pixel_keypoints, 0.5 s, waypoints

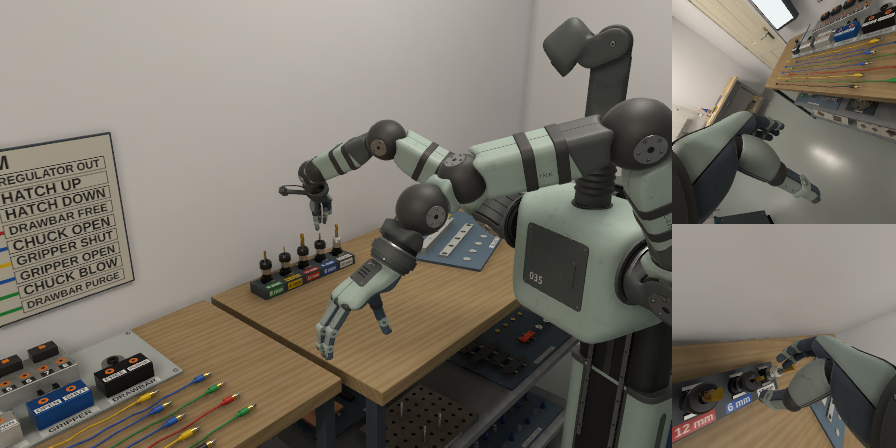R -47 -3 1644, 4 94 34, 23 -34 91, 42, tips 13 12 105, 20 66 105, 6 66 105, -8 34 55. L 27 158 791, 3 94 35, 91 -17 38, 81, tips 13 10 103, 18 -89 104, 3 -89 105, -11 -90 102. Base. Camera 1579, -3 -94 -35

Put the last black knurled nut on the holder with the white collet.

R483431493489494499480487490t500500500i500500500m500500500r500500500 L517549501549652501485679501 B500500500
